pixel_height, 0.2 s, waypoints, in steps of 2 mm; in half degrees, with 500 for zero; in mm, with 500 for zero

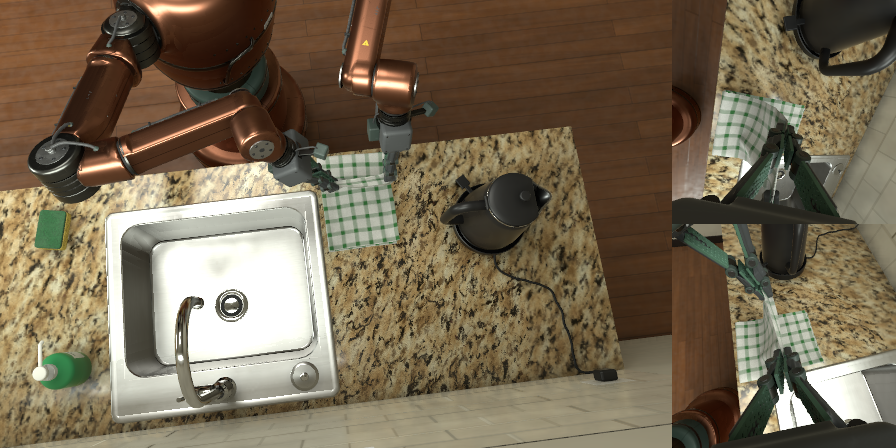R -10 1157 328, 50 86 -10, 12 -19 -97, 2. L 123 1160 355, 3 93 -36, 11 -36 -92, 2. Camera 2238, 0 98 20, 100 0 0

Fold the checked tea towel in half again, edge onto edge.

R331207515502500494498 L388194514500497490498
